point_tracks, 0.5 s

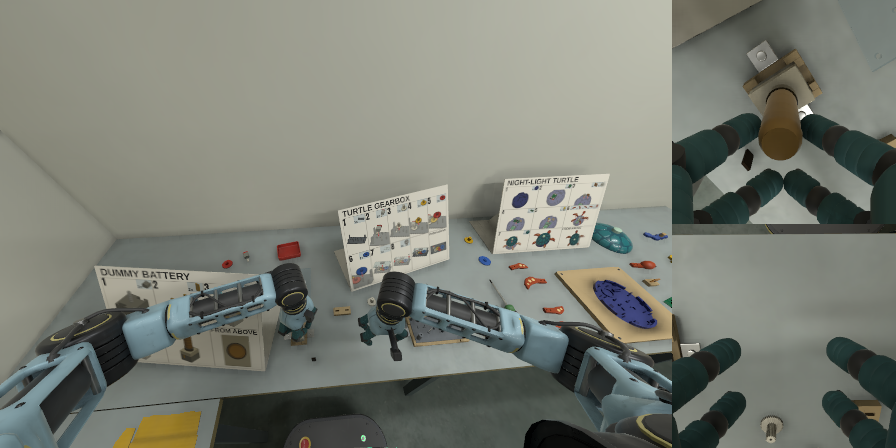R 118 293 600, 0 70 72, -100 6 -6, 48, tips 19 -32 130, 19 32 131, -19 32 131, -19 -32 131. L -98 279 621, 0 70 72, 48 -63 61, 21, tips 18 17 131, 19 -21 131, -19 -8 128, -19 8 128. Base. Camera 743, 0 -70 -72
0: (386.7, 314.0, 0.514)
1: (391.7, 331.1, 0.602)
2: (366.6, 333.5, 0.597)
3: (0.019, -0.032, 0.130)
4: (0.019, 0.032, 0.131)
5: (-0.019, 0.032, 0.131)
6: (-0.019, -0.032, 0.131)
10: (294.1, 304.8, 0.535)
11: (303.8, 317.1, 0.633)
12: (295.3, 330.4, 0.608)
13: (0.018, 0.017, 0.131)
14: (0.019, -0.021, 0.131)
15: (-0.019, -0.008, 0.128)
16: (-0.019, 0.008, 0.128)
base: (0.000, 0.000, 0.000)

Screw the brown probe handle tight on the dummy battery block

0: (386.7, 314.0, 0.514)
1: (391.8, 331.2, 0.602)
2: (366.5, 333.5, 0.597)
4: (0.019, 0.033, 0.131)
6: (-0.019, -0.033, 0.131)
10: (294.5, 298.0, 0.546)
11: (296.1, 309.6, 0.648)
12: (303.9, 325.6, 0.617)
13: (0.018, 0.024, 0.131)
14: (0.019, -0.024, 0.131)
15: (-0.019, -0.024, 0.131)
16: (-0.019, 0.024, 0.131)
